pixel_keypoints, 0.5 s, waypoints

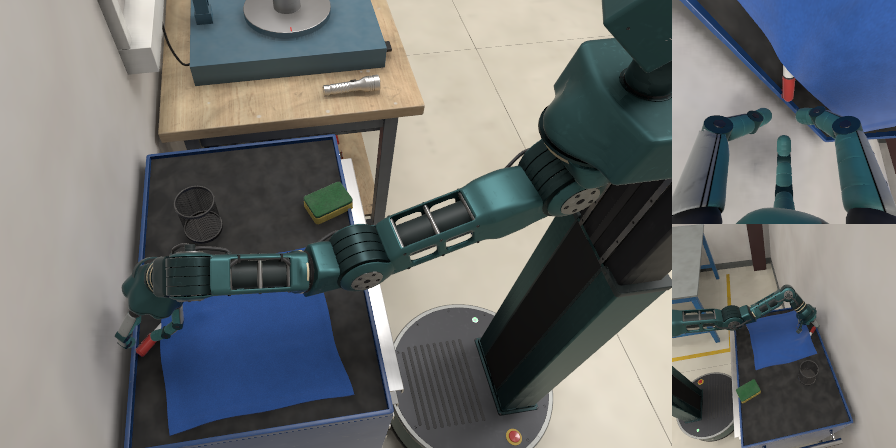R -342 188 899, -42 70 57, 52 70 -49, 34, tips 0 -26 153, 22 13 153, -22 13 152. Camera 927, 0 -57 -82

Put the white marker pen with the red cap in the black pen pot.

R326617555306658552317697551t500500500i501501500m500500500
